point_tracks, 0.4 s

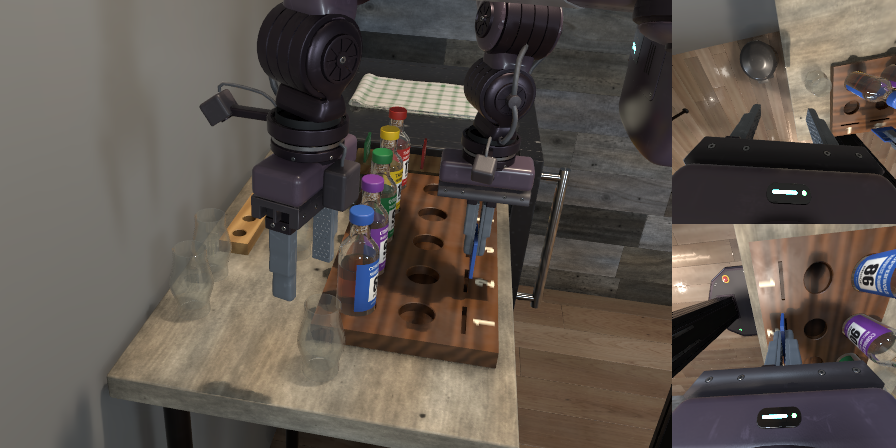R 181 26 901, -4 87 49, -98 -12 15, 4. L -30 40 658, -4 87 49, 45 -42 79, 66. Base. Camera 1414, 4 -87 -49
0: (487.0, 158.2, 0.842)
1: (483.0, 243.9, 0.899)
2: (464.5, 241.5, 0.903)
10: (306.5, 148.8, 0.599)
11: (324.4, 245.2, 0.692)
12: (280.7, 287.5, 0.624)
base: (0.000, 0.000, 0.000)

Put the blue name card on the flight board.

0: (486.2, 183.9, 0.793)
1: (480.2, 272.8, 0.850)
2: (463.4, 270.6, 0.853)
10: (306.9, 149.4, 0.599)
11: (324.7, 245.7, 0.691)
12: (281.0, 288.1, 0.624)
